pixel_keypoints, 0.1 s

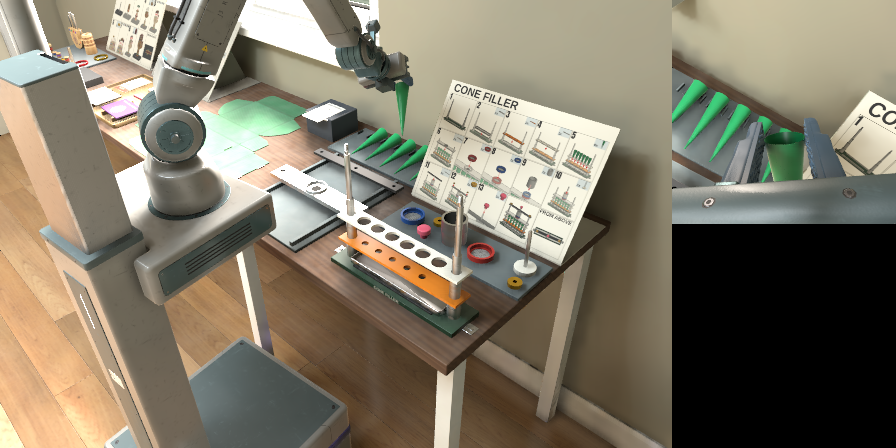R 156 -340 1421, 51 9 85, 85 -15 -50, 34. Base. Camera 832, -7 -81 -58

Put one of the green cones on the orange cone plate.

R545279462557300465575292467 B500500500
